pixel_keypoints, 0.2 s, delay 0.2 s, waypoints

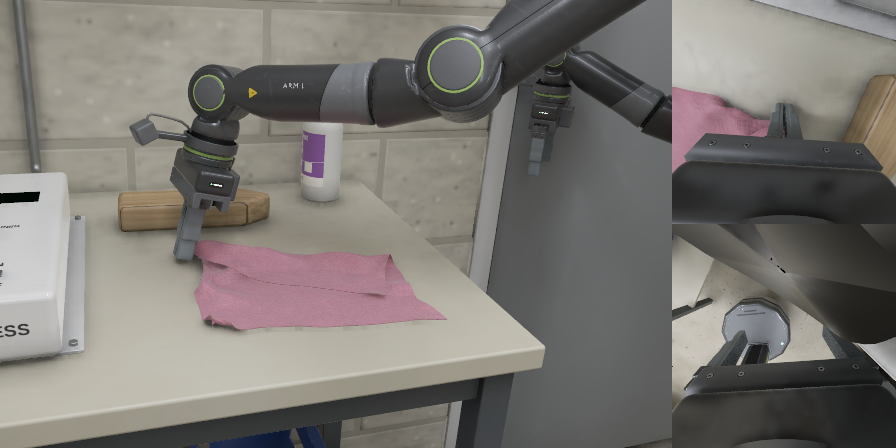R 397 -121 1330, -6 93 37, 44 -31 84, 110. L -198 32 893, -28 93 25, -44 -35 83, 2. Camera 1207, 6 -93 -37

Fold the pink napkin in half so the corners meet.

R712315500695418500707395500 L372375470346505469354516466
